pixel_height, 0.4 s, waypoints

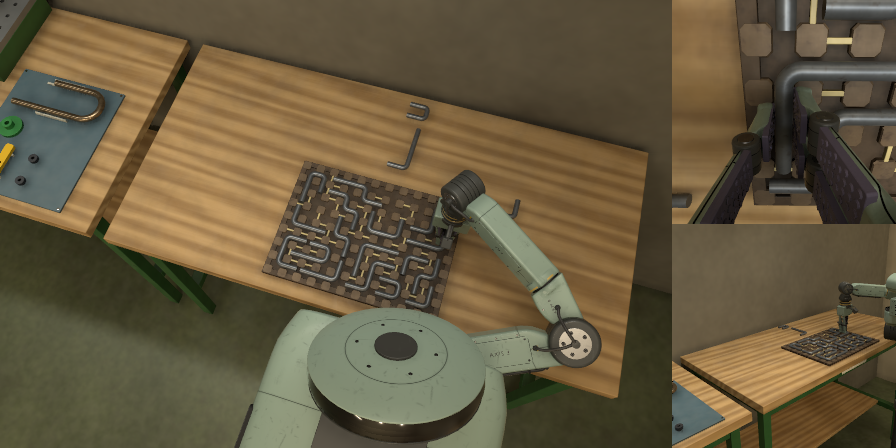R 231 1301 519, 0 100 0, -95 0 31, 13. Base. Camera 1332, -3 92 39, 100 3 0

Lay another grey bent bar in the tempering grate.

R445235031500499500515 B500500500
